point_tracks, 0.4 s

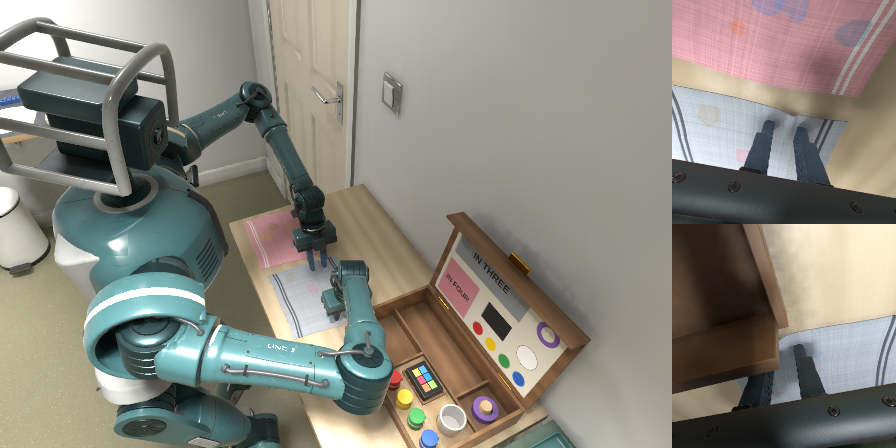R 17 226 1101, -8 57 82, -93 26 -27, 24. L -51 112 1218, 8 84 54, 92 -26 28, 24. Base. Camera 944, 0 -72 -70
0: (346.6, 291.5, 1.003)
1: (349.7, 309.6, 1.107)
2: (333.5, 315.1, 1.095)
10: (312.4, 227.6, 1.153)
11: (324.2, 260.9, 1.224)
12: (309.5, 265.5, 1.212)
base: (0.000, 0.000, 0.000)

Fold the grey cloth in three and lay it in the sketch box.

0: (346.2, 292.0, 1.004)
1: (348.5, 310.3, 1.108)
2: (333.9, 315.3, 1.097)
10: (312.1, 228.0, 1.154)
11: (323.3, 261.5, 1.225)
12: (309.9, 265.7, 1.214)
